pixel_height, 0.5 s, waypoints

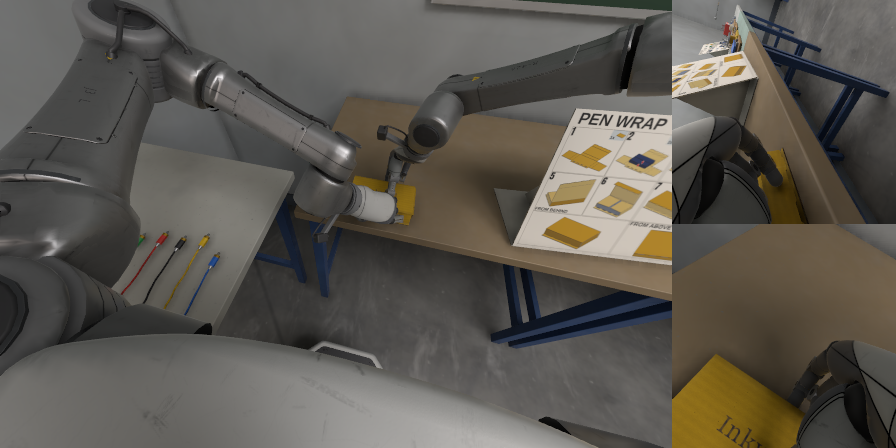R 137 479 443, -22 93 -30, 16 34 93, 29, tips 15 21 122, 16 84 124, 7 47 80, -11 43 71. L 105 490 362, 15 82 55, -98 4 21, 35, tips 14 -15 126, 16 -85 127, 7 -47 81, -11 -44 72. Base. Camera 509, 0 83 56, 100 0 0

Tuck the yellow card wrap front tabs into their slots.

R385189030500500500496t500500500i501491499m500500500r500500500 L376212020500500500502t500500500i499497500m501500500r500500500 B500500500
